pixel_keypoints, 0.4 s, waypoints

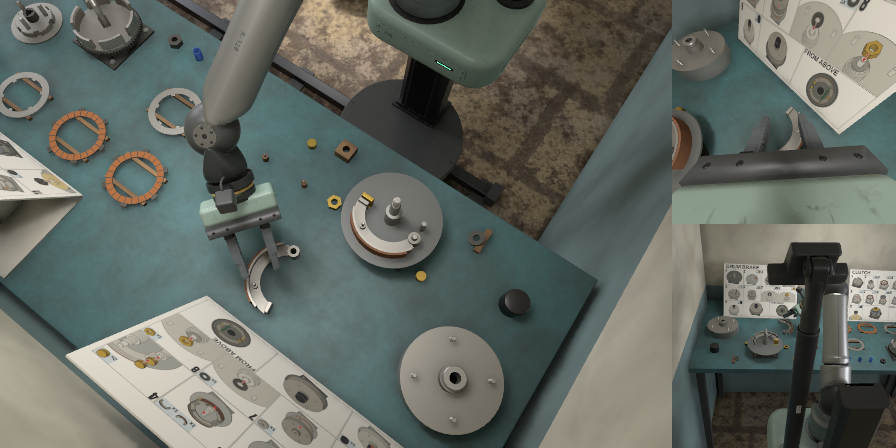R -121 65 795, 23 89 40, -95 30 -10, 39. Camera 863, 0 -33 -94

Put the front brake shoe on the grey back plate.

R389476533428570529392584530
